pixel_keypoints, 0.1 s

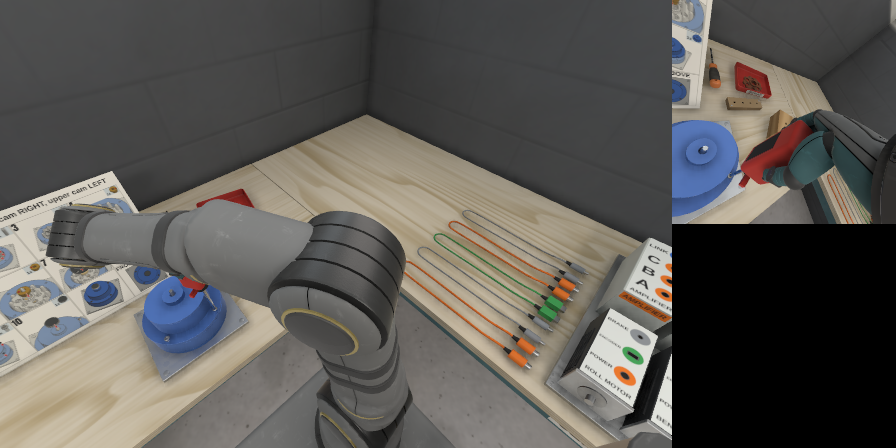R -275 72 549, -1 70 71, 24 -69 68, 36, tips 12 13 104, 21 61 105, 5 62 105. Base. Camera 670, 0 -70 -71

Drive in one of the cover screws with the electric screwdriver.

R328490509347572517360546498t505537487i498482494m499482493 B500500500
